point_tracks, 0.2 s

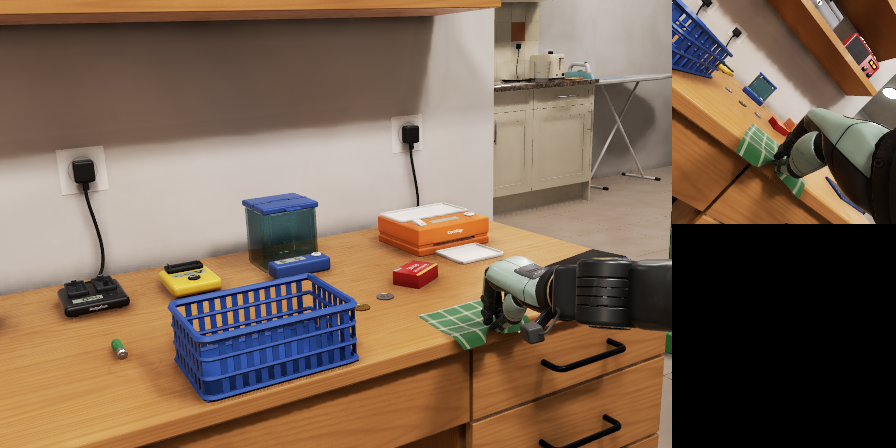R 220 132 934, -7 65 76, -41 -71 57, 0, tips 15 39 125, 22 52 126, 4 49 125, -12 47 122. Camera 376, -5 -97 -24
0: (518.2, 265.9, 0.843)
1: (498.4, 324.0, 0.928)
2: (490.5, 312.5, 0.939)
3: (0.015, 0.039, 0.125)
4: (0.022, 0.052, 0.126)
5: (0.004, 0.049, 0.125)
6: (-0.012, 0.047, 0.122)

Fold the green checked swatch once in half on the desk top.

0: (509.4, 251.4, 0.854)
1: (497.2, 316.9, 0.930)
2: (488.9, 306.6, 0.943)
3: (0.016, 0.051, 0.122)
4: (0.021, 0.043, 0.123)
5: (0.004, 0.048, 0.124)
6: (-0.013, 0.047, 0.122)
